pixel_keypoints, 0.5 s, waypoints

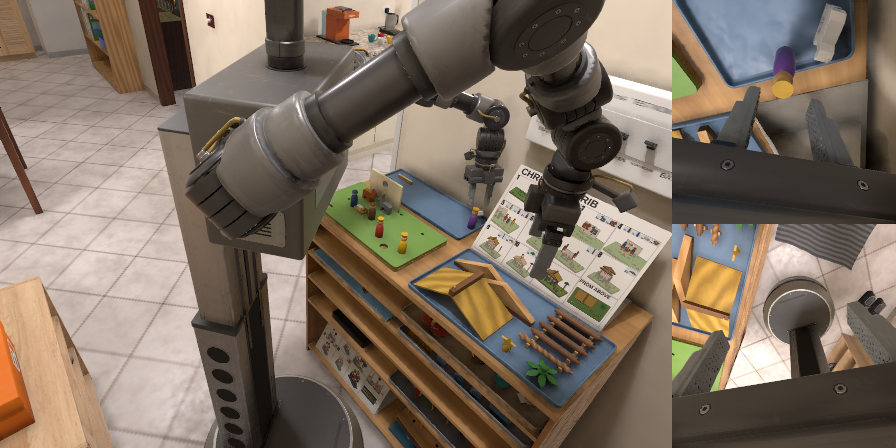R 346 44 724, -4 80 59, -34 55 -76, 110. L 472 -75 1391, -1 90 45, 99 -5 12, 44. Base. Camera 862, 4 -80 -59

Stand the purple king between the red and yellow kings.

R724448500 L641444531644492530626494530 B500500500
